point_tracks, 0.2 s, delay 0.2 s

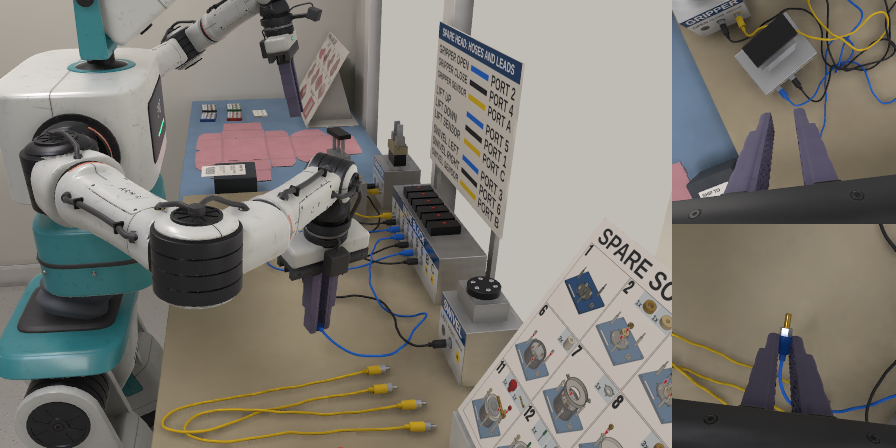R -30 153 1029, -9 83 55, 85 -23 48, 12. L -89 -255 1451, 18 90 41, -9 43 -90, 23. Base. Camera 1497, 1 -90 -43
0: (321.9, 259.0, 0.963)
1: (307.0, 323.2, 1.021)
2: (324.7, 317.0, 1.037)
10: (283.4, 54.2, 1.403)
11: (293.6, 110.8, 1.432)
12: (296.4, 105.6, 1.471)
base: (0.000, 0.000, 0.000)

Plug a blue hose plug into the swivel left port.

0: (334.6, 258.7, 0.965)
1: (325.2, 319.7, 1.030)
2: (337.5, 317.9, 1.035)
10: (283.3, 54.1, 1.403)
11: (293.4, 110.7, 1.432)
12: (296.3, 105.5, 1.471)
